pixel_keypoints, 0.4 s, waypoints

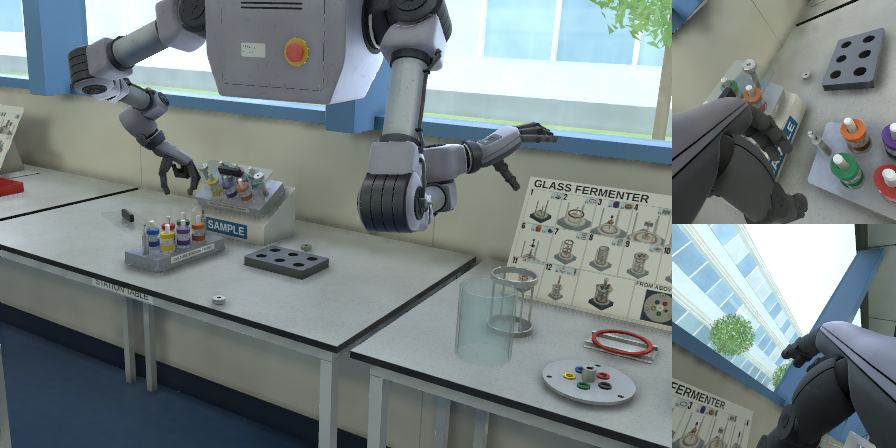R 404 -131 1516, 81 43 40, 50 -86 -8, 96, tips 15 -12 123, 26 105 124, 5 106 125, -16 106 122, -40 102 103. L -433 -94 2004, -3 96 27, -96 4 -26, 45, tips 15 -17 124, 23 -77 126, 5 -77 125, -11 -40 66, -27 -38 59. Base. Camera 1425, 3 -96 -27

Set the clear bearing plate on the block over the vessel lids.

R649364501676441501704369500t500500500i500500500m500500500r500500500l500500500 L342383500332448501353447500t500500500i500500500m500500500r500500500l500500500 B511609499
